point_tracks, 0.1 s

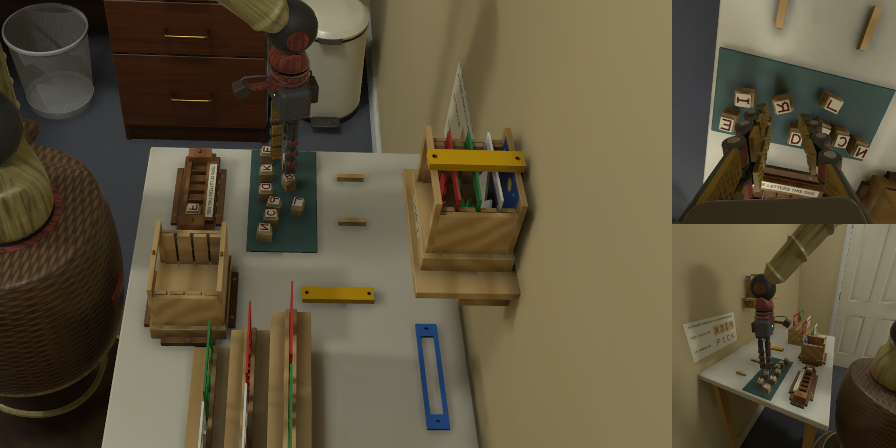R -88 -121 1548, -7 66 75, 30 73 -62, 31. Camera 1979, 6 -66 -75
0: (287.6, 103.4, 1.458)
1: (281.9, 145.4, 1.563)
2: (289.5, 165.0, 1.532)

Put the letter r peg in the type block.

0: (293.8, 105.4, 1.468)
1: (286.4, 146.8, 1.574)
2: (297.5, 165.7, 1.544)
